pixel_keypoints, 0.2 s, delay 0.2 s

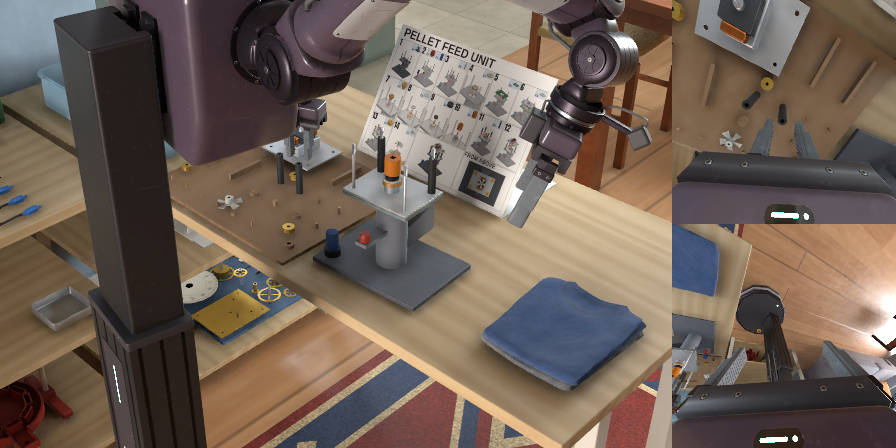R 243 -33 1324, -39 80 46, -25 39 -89, 110. L -76 -151 2129, 2 84 55, 91 21 -35, 30. Base. Camera 1914, -1 -83 -55

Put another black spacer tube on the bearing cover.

R729345500688434500680490500 L460316502472396502451390501 B500500500
